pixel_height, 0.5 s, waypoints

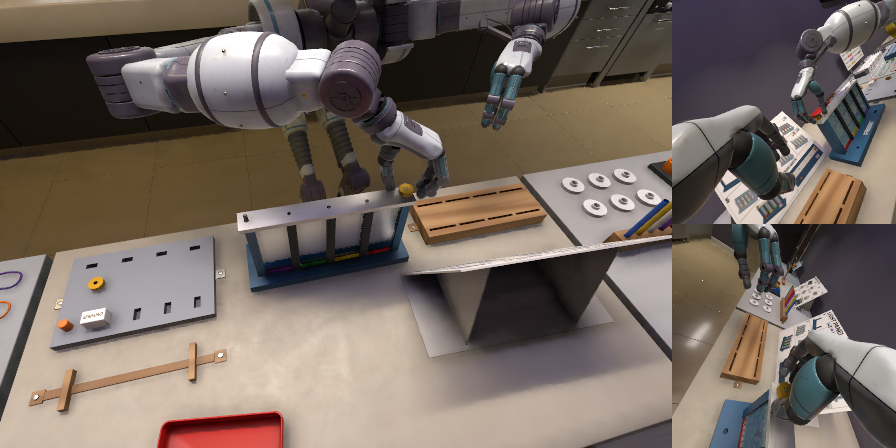R 150 471 486, 3 100 -1, 100 -3 -8, 39, tips 22 28 154, 30 88 154, 5 88 154. L 349 425 651, -17 89 -42, 34 45 83, 31, tips 21 -32 153, 30 -83 155, 6 -84 155. Camera 669, 2 78 63, 100 -2 0

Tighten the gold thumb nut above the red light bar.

R405184197501402501501i500500500m500500500 L490117244500500500500t500500500i500500500m500500500
